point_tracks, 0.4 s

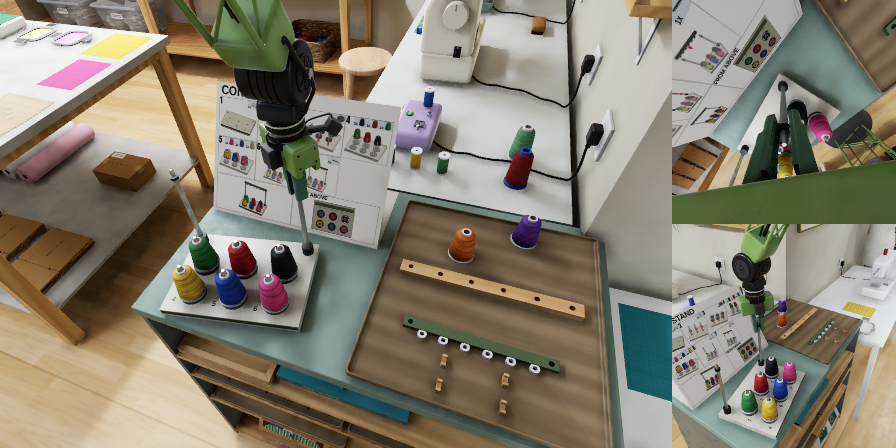R -69 -51 738, 7 69 72, 59 55 -59, 15. Camera 683, -6 -68 -73
0: (287.7, 141.4, 0.652)
1: (293.0, 190.9, 0.748)
2: (303.0, 200.6, 0.728)

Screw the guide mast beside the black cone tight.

0: (288.1, 141.4, 0.652)
1: (294.8, 193.1, 0.744)
2: (301.6, 198.1, 0.733)
